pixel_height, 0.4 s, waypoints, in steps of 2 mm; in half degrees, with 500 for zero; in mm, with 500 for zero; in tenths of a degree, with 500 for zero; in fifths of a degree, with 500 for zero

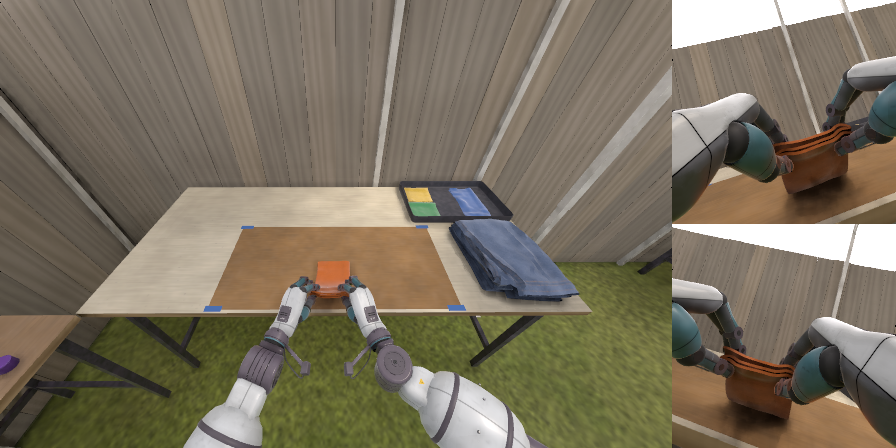R 27 652 390, -40 60 70, 0 -76 65, 4, tips 22 50 154, 30 73 156, 6 75 154. L -72 650 390, 38 60 70, 1 76 -65, 3, tips 21 -49 154, 30 -72 156, 6 -72 155. Base. Head 0 42. Camera 1550, 0 67 74, 100 0 0

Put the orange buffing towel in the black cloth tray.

R343246513477500500496t501517494i499483495m500497499 L312246513477500500497t502482494i499516494m500505498 B500500500 E500500
